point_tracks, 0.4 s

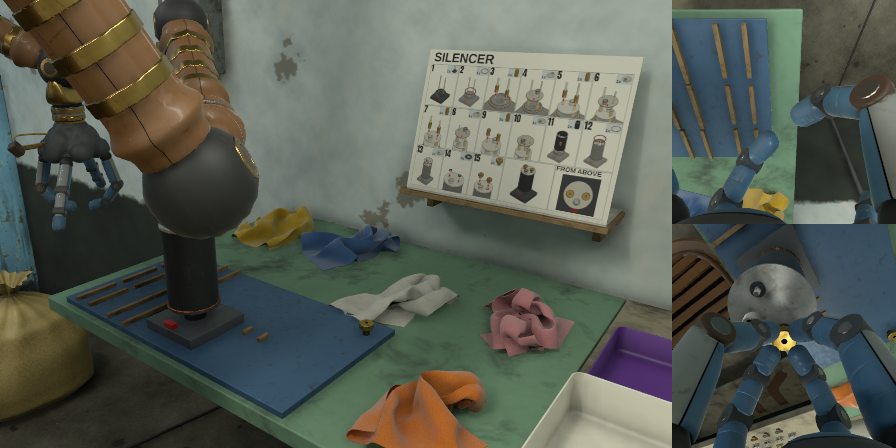R -234 -31 968, -1 94 34, 92 14 -37, 19, tips 0 -19 179, 20 0 179, 0 19 179, -19 0 179. L -514 -29 1190, 0 94 33, -99 4 -11, 24, tips 0 22 163, 146 0 157, 0 -22 163, -146 0 158. Base. Camera 540, 0 -94 -33
0: (188.5, 132.1, 0.928)
1: (184.2, 202.6, 0.976)
2: (203.9, 205.6, 0.961)
3: (0.000, -0.019, 0.179)
4: (0.020, 0.000, 0.179)
5: (0.000, 0.019, 0.179)
6: (-0.019, 0.000, 0.179)
10: (73.5, 150.5, 1.150)
11: (71.2, 209.0, 1.188)
12: (93.7, 208.1, 1.192)
13: (0.000, 0.022, 0.163)
14: (0.146, 0.000, 0.157)
15: (0.000, -0.022, 0.163)
16: (-0.146, 0.000, 0.158)
base: (0.000, 0.000, 0.000)

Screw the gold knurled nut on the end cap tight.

0: (187.6, 126.2, 0.925)
1: (183.1, 198.0, 0.969)
2: (204.0, 199.4, 0.961)
3: (0.000, -0.018, 0.179)
4: (0.020, 0.001, 0.180)
5: (0.000, 0.018, 0.179)
6: (-0.017, -0.001, 0.178)
10: (73.8, 150.5, 1.151)
11: (71.5, 208.9, 1.188)
12: (94.0, 208.1, 1.193)
14: (0.145, 0.000, 0.158)
16: (-0.145, 0.000, 0.158)
